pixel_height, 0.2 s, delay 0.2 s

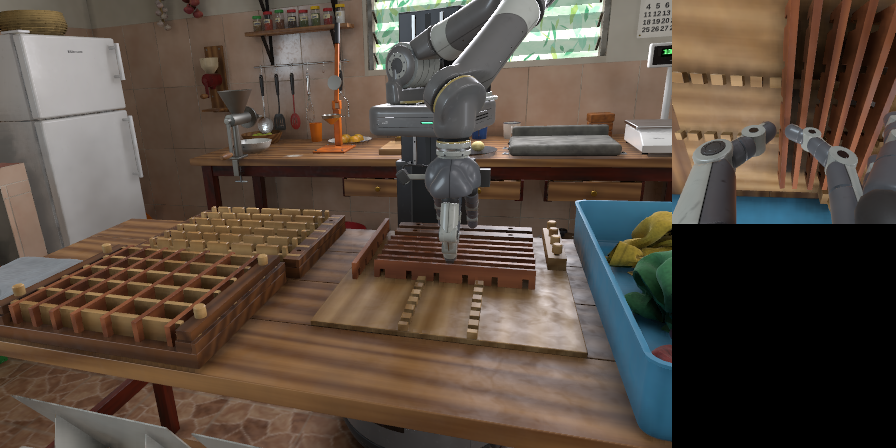R 199 335 864, 0 100 0, 32 0 95, 10, tips 0 -22 174, 30 122 159, 0 11 175, -30 123 158. Base. Camera 418, -2 30 95, 100 6 0

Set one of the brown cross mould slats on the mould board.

R451248079499500500503t500501501i500503498m500507503r500502499 B500500500
